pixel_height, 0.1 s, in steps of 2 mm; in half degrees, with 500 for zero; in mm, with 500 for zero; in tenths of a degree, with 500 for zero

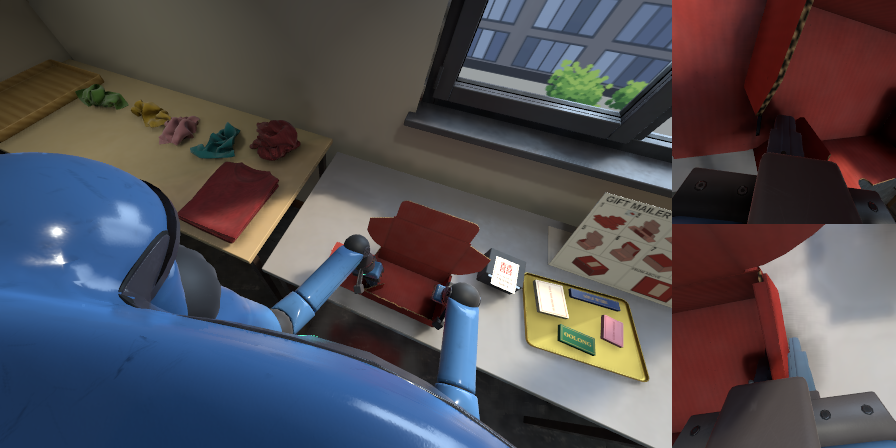R 360 877 252, 12 96 26, 91 0 -42, 13. L 133 871 303, 32 93 -16, 84 -36 -40, 0. Base. Camera 1662, 0 85 53, 100 0 0

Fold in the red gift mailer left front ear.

R439298388499500501487 L375286394497502505501 B500500500
